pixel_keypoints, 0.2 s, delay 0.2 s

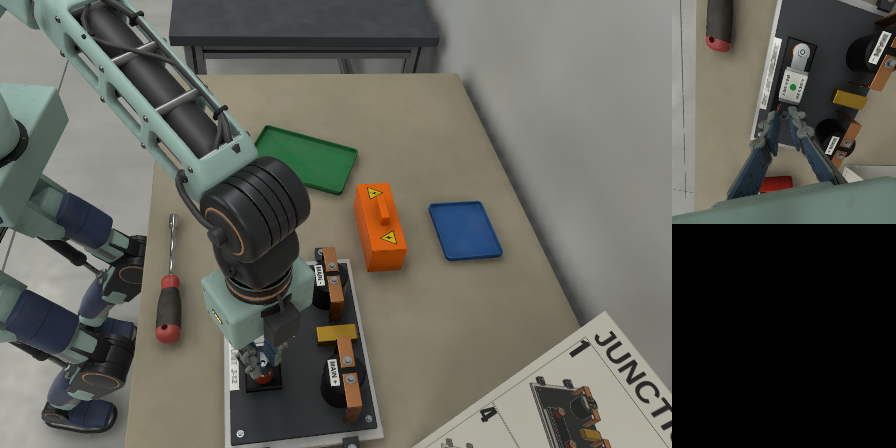R -90 163 630, -9 63 77, 78 -44 45, 16. Camera 674, 9 -63 -77

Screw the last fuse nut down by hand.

R424627510413711508438686508
